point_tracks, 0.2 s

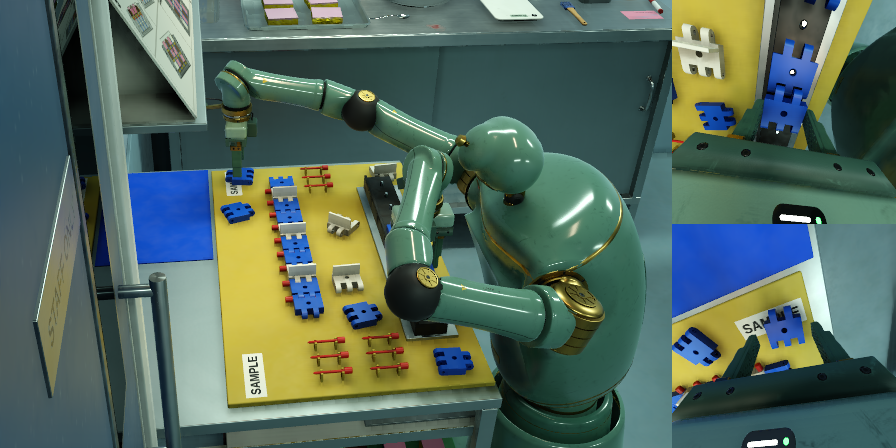R -230 -143 2047, -4 84 55, -3 -55 84, 72. L 160 73 1695, -3 83 56, 99 -6 14, 54. Base. Camera 1083, 4 -83 -56
0: (236.0, 116.2, 1.981)
1: (236.1, 172.1, 2.008)
2: (238.7, 152.8, 2.085)
10: (422.4, 209.2, 1.628)
11: (435.6, 259.5, 1.700)
12: (398.3, 261.9, 1.690)
base: (0.000, 0.000, 0.000)

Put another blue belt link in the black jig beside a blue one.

0: (236.2, 118.1, 1.984)
1: (236.3, 173.8, 2.011)
2: (238.8, 154.5, 2.088)
10: (422.2, 211.6, 1.631)
11: (432.3, 262.0, 1.703)
12: (401.3, 263.9, 1.694)
